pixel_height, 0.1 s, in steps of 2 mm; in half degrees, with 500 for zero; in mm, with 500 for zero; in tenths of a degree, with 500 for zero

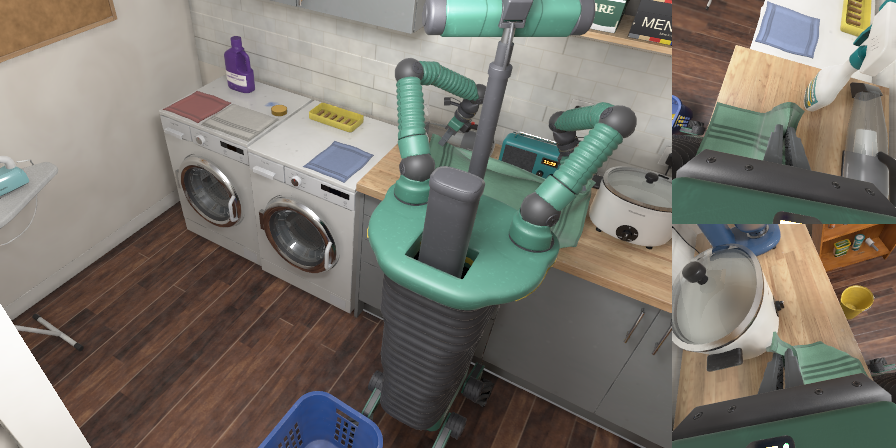R 884 1105 1482, 47 85 -24, -54 6 -84, 6. L 434 1104 1771, -31 91 26, 55 -6 84, 7. Base. Camera 2205, 1 66 75, 100 -1 0

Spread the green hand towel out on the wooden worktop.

R584180572503500509499 L440135572495499500501 B500500500
